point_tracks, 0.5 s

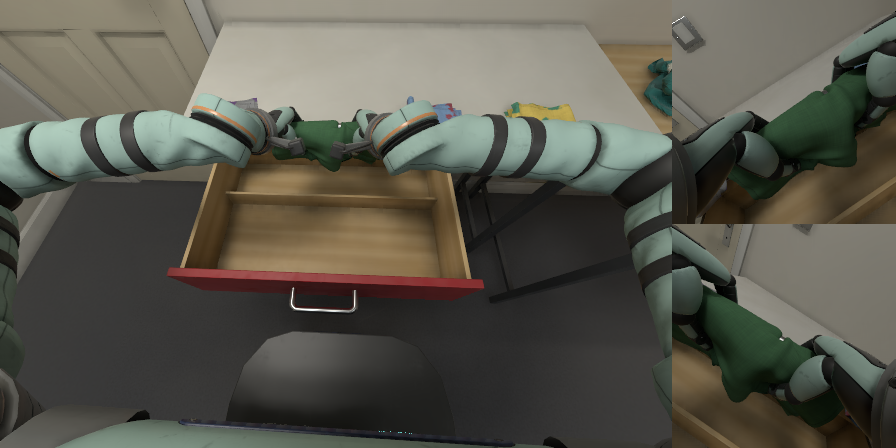R 31 -153 486, -29 24 93, 4 -96 27, 10, tips 12 27 104, 18 52 105, 3 49 105. L -66 -157 486, 33 27 90, -3 96 -28, 12, tips 13 -27 105, 18 -50 105, 4 -51 105. Base. Head 3 50. Camera 1244, -1 -44 -90
0: (378.2, 103.0, 0.375)
1: (350.7, 152.2, 0.482)
2: (351.1, 138.7, 0.490)
3: (0.012, 0.027, 0.104)
4: (0.018, 0.052, 0.105)
5: (0.003, 0.049, 0.105)
10: (265.8, 99.1, 0.377)
11: (300.7, 150.5, 0.481)
12: (301.8, 136.6, 0.490)
13: (0.013, -0.027, 0.105)
14: (0.018, -0.050, 0.105)
15: (0.004, -0.051, 0.105)
base: (0.000, 0.000, 0.000)
head: (0.051, 0.872)

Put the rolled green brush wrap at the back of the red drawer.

0: (374.8, 123.9, 0.414)
1: (350.1, 164.7, 0.522)
2: (350.4, 152.7, 0.529)
3: (0.012, 0.029, 0.104)
4: (0.018, 0.050, 0.105)
10: (272.1, 121.4, 0.418)
11: (303.0, 164.1, 0.523)
12: (304.0, 151.5, 0.531)
13: (0.014, -0.027, 0.105)
14: (0.018, -0.049, 0.105)
